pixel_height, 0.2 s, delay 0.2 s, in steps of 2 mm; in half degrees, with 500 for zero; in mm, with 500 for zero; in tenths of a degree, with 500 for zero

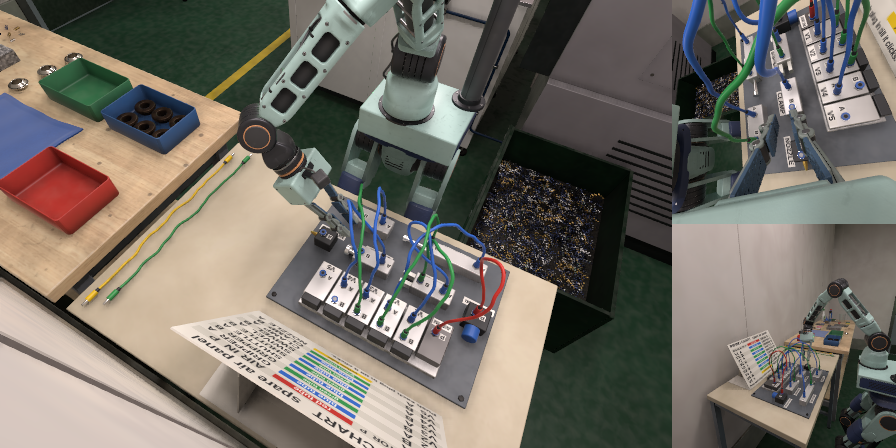R 46 671 472, 59 80 -14, -43 17 -89, 22. Base. Camera 1651, 3 82 57, 100 -4 0

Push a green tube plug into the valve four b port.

R327205495526521510500 B500500500
